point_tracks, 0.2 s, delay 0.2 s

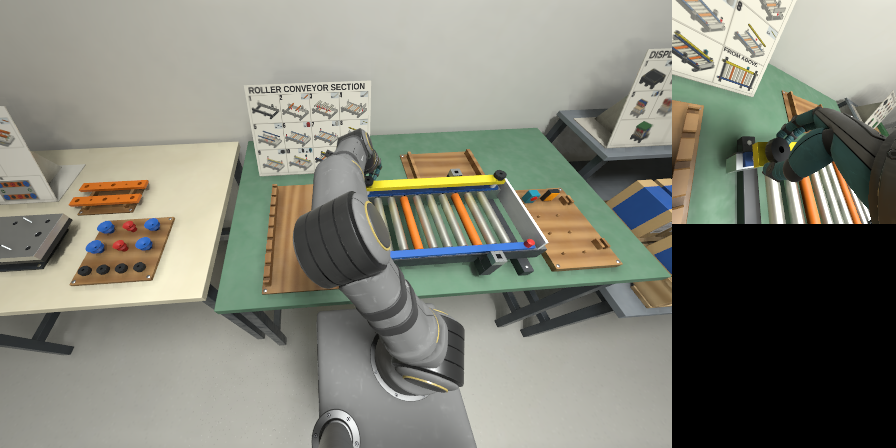R 95 -129 728, 0 58 82, 62 -64 46, 36, tips 13 15 105, 20 63 105, 5 64 105. Base. Camera 1465, 0 -57 -82
0: (372.1, 146.1, 0.630)
1: (361.6, 185.2, 0.715)
2: (372.2, 174.6, 0.740)
3: (0.013, 0.015, 0.105)
4: (0.020, 0.063, 0.105)
5: (0.005, 0.064, 0.105)
base: (0.000, 0.000, 0.000)

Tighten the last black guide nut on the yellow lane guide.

0: (372.0, 146.3, 0.628)
1: (369.3, 186.6, 0.711)
2: (364.8, 173.2, 0.743)
